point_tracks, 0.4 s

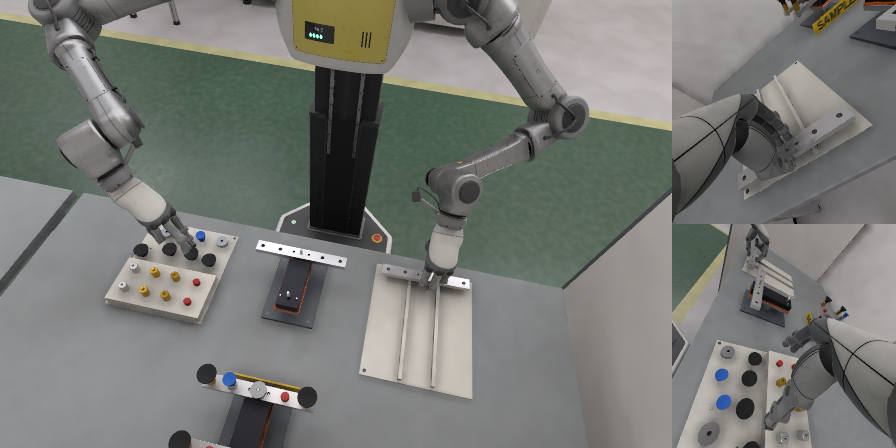R -371 18 869, -5 59 80, 83 47 -29, 104, tips 9 -10 133, 26 112 135, 6 113 135, -11 43 72. L 220 126 954, -5 59 80, 20 -78 59, 21, tips 15 -31 134, 25 -68 135, 7 -68 135, -11 -44 68. Base. Camera 860, 5 -60 -80
0: (149.2, 196.1, 0.773)
1: (147.7, 218.3, 0.888)
2: (187.3, 245.0, 0.851)
3: (0.009, -0.010, 0.133)
4: (0.026, 0.112, 0.135)
5: (0.006, 0.113, 0.135)
6: (-0.011, 0.043, 0.072)
10: (438.6, 247.9, 0.858)
11: (426.1, 267.7, 0.966)
12: (425.1, 282.1, 0.942)
13: (0.015, -0.031, 0.134)
14: (0.025, -0.068, 0.135)
15: (0.007, -0.068, 0.135)
16: (-0.011, -0.044, 0.068)
base: (0.000, 0.000, 0.000)

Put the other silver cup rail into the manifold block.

0: (149.3, 195.9, 0.773)
1: (147.8, 218.2, 0.888)
2: (187.4, 244.8, 0.851)
5: (0.007, 0.113, 0.135)
10: (434.0, 234.9, 0.807)
11: (421.1, 260.0, 0.911)
12: (420.3, 269.7, 0.895)
13: (0.017, -0.052, 0.128)
14: (0.024, -0.056, 0.131)
15: (0.006, -0.056, 0.130)
16: (-0.011, -0.045, 0.063)
